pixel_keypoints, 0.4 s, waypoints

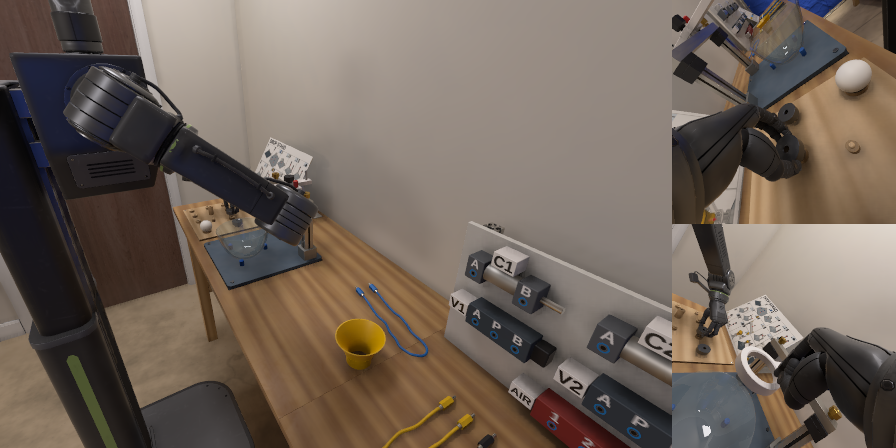R -285 -105 991, 9 60 80, 20 -80 57, 0, tips 18 37 68, 14 40 105, 5 37 62, -9 34 56, -19 32 50. L -427 -56 1356, -2 90 44, -74 -31 60, 31, tips 13 -18 104, 21 -61 105, 5 -61 105, -8 -35 48, -18 -34 44. Base. Camera 590, 2 -90 -44

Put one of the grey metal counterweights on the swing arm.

Rt500500500i499501501m500500500r500500500l500500501 L392431492393471489398476496t501479494i499510498m500511496r500499499l500500500 B500500500
